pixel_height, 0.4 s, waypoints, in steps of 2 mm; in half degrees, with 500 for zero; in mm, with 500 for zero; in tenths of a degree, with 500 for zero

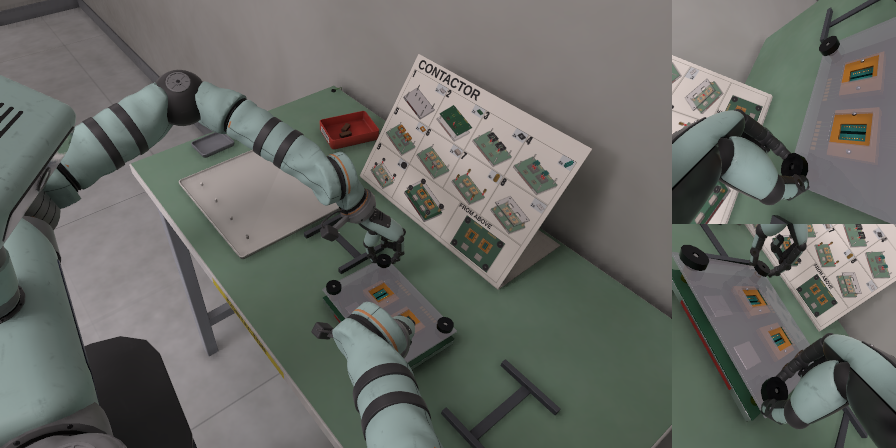R 88 729 439, -1 100 0, 62 1 79, 11, tips 12 23 104, 14 57 105, 6 38 53. L 89 728 644, -1 100 0, -100 -1 8, 12, tips 14 -22 104, 12 -56 106, 6 -38 53. Base. Camera 1647, 0 70 71, 100 0 0

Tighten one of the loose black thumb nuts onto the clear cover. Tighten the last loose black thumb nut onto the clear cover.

R392355459500581499489t502512497i501488497m500500500 L383258459499580500489t499488497i503516495m500500500 B500500500
